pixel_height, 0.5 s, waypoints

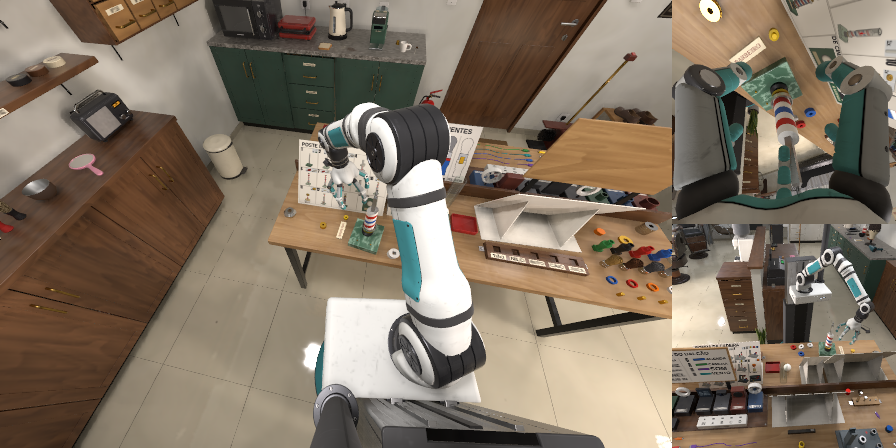R 63 676 579, 30 95 -10, 93 -31 -18, 118, tips 0 -67 147, 64 -21 147, 39 54 147, -39 54 147, -64 -21 147. Base. Camera 888, 0 84 54, 100 0 0

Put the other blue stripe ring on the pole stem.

R370182215505501514496t500502500i498500500m499499500r501499500l502501500 B500500500
